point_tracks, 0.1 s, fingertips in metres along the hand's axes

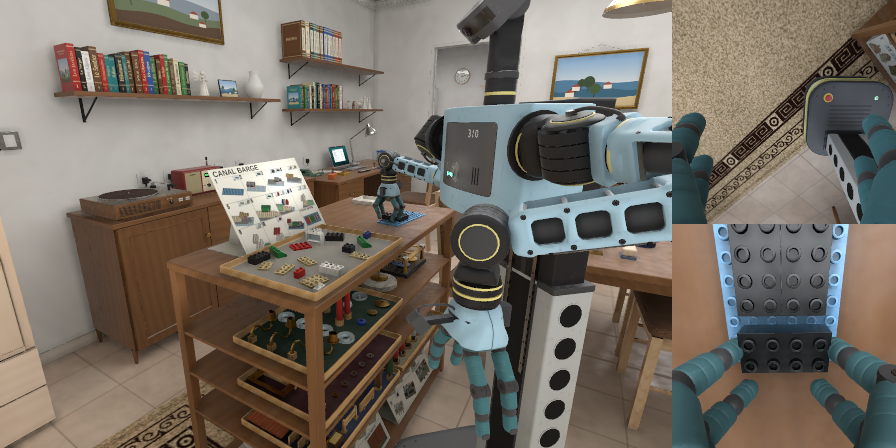R 208 -32 1499, 2 96 28, 76 17 -63, 54, tips 18 -34 131, 19 36 132, -19 29 131, -19 -29 131. L 181 225 519, 2 96 27, -20 -26 94, 112, tips 19 66 131, 19 -66 131, -19 -66 131, -19 66 131. Base. Camera 421, -2 -96 -27
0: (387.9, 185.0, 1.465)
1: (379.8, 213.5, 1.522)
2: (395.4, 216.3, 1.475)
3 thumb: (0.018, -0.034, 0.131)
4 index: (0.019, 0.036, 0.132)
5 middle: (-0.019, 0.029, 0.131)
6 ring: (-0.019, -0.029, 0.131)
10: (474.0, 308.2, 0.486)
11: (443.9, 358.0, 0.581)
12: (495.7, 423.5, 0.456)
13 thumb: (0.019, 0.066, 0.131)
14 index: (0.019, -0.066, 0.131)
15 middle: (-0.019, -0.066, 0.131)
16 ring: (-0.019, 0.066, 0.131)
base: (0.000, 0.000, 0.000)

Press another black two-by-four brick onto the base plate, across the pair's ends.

0: (388.1, 185.1, 1.467)
1: (381.5, 213.8, 1.519)
2: (393.9, 216.0, 1.482)
3 thumb: (0.018, -0.030, 0.130)
4 index: (0.019, 0.029, 0.131)
10: (473.9, 308.2, 0.486)
11: (443.8, 358.0, 0.581)
12: (495.6, 423.4, 0.456)
